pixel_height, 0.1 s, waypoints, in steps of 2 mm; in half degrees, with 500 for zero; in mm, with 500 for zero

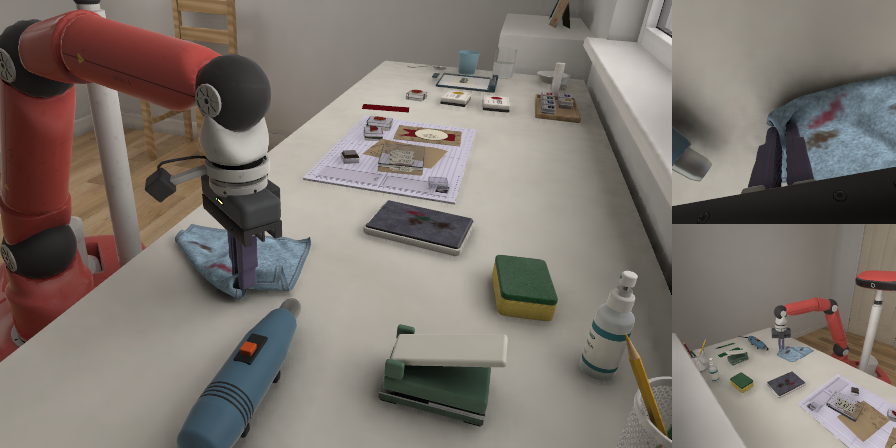R -100 366 546, 0 100 0, -58 0 82, 7. Camera 1134, 2 47 88, 100 -3 0

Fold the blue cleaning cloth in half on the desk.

R221285383500496500499
